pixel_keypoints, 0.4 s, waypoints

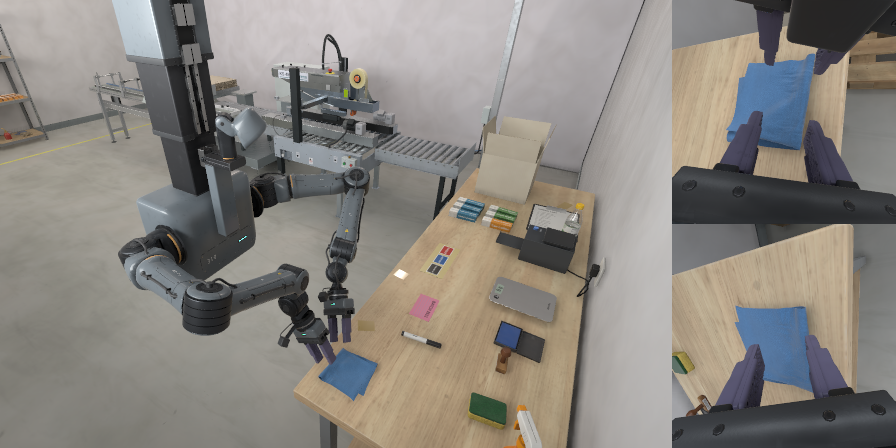R -34 405 1113, 43 88 22, -72 19 66, 45. L 14 365 1174, 5 97 -22, -72 18 66, 45. Base. Camera 1898, 0 -85 -53

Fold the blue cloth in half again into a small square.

R470646497495696498480694498 L500609496495665497510666497 B500500500
